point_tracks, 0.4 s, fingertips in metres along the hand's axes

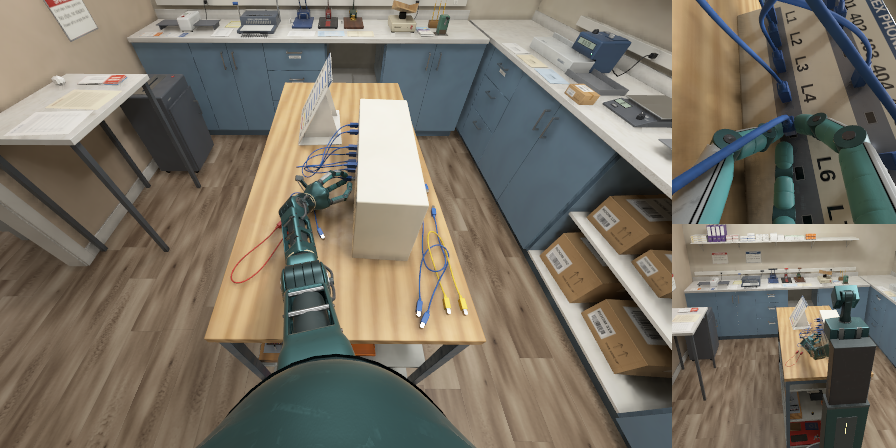R 27 -142 879, 76 -49 44, 46 -8 -88, 15, tips 0 -8 153, 16 9 154, -17 10 153. Base. Head 0 50. Camera 642, 0 -64 -77
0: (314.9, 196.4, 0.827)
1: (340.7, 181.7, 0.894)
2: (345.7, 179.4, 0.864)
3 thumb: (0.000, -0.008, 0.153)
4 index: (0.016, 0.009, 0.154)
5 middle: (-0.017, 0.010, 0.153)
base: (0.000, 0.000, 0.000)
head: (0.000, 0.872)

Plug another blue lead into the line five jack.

0: (317.2, 196.3, 0.826)
1: (344.0, 181.2, 0.887)
2: (346.9, 179.8, 0.870)
3 thumb: (0.000, 0.001, 0.149)
4 index: (0.002, 0.001, 0.148)
base: (0.000, 0.000, 0.001)
